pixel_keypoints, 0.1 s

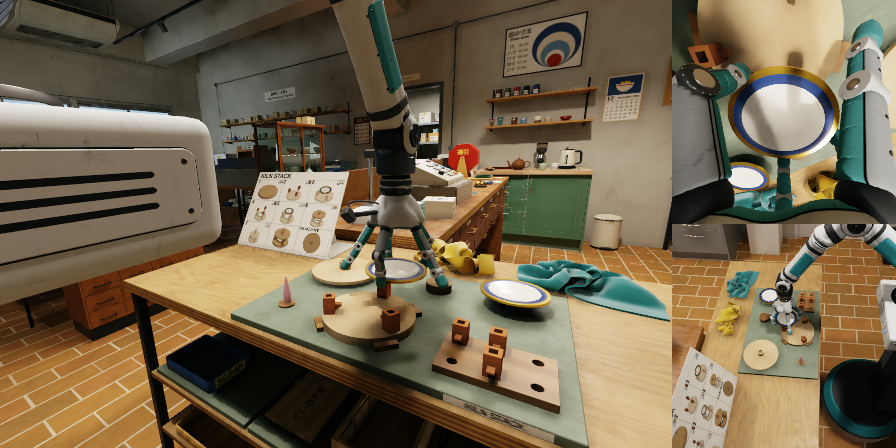R 118 89 612, 4 98 21, 55 -19 81, 110, tips 0 -66 146, 98 -31 142, 36 50 146, -37 50 147, -99 -32 140. Base. Camera 325, -4 -97 -22

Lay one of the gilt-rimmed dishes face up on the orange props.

R547480478534586486559558470t500515499i502499498m492490499r509489499l499500500 B500500500
